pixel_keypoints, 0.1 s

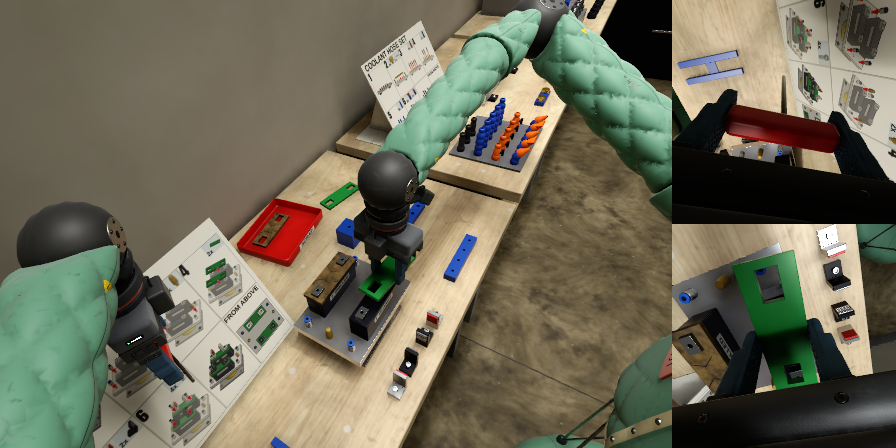R 96 86 710, 10 72 69, 76 39 -52, 43. L -235 169 523, 11 71 70, -53 -56 64, 83. Base. Camera 738, -11 -71 -70

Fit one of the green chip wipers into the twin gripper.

R538520489527579485552597496 L284608500322651486336718515 B500500500
